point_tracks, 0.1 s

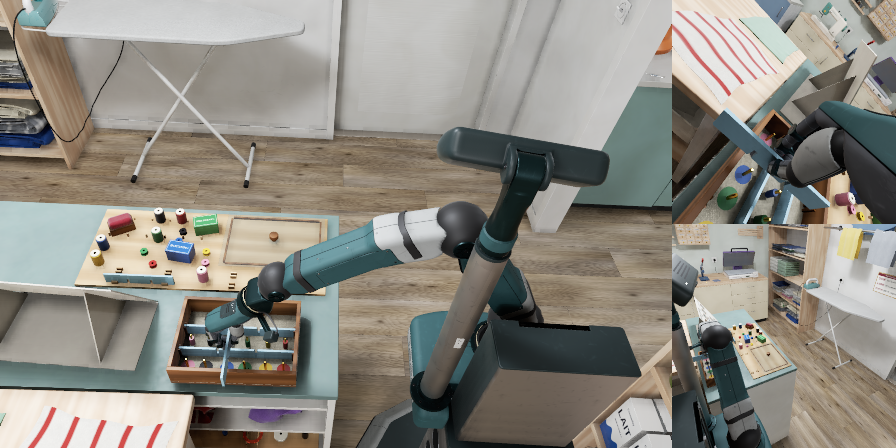R -237 259 1114, -6 68 73, -100 -3 -5, 0, tips 16 39 124, 21 53 125, 5 54 125. Base. Camera 1133, 6 -68 -73
0: (220.5, 311.2, 1.026)
1: (231.1, 341.6, 1.115)
2: (221.8, 341.4, 1.114)
3: (0.016, 0.039, 0.124)
4: (0.021, 0.053, 0.125)
5: (0.005, 0.054, 0.125)
base: (0.000, 0.000, 0.000)

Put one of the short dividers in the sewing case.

0: (219.3, 309.4, 1.031)
1: (229.7, 339.6, 1.120)
2: (220.5, 339.5, 1.118)
3: (0.018, 0.057, 0.117)
4: (0.020, 0.042, 0.120)
5: (0.005, 0.047, 0.122)
base: (0.000, 0.000, 0.001)
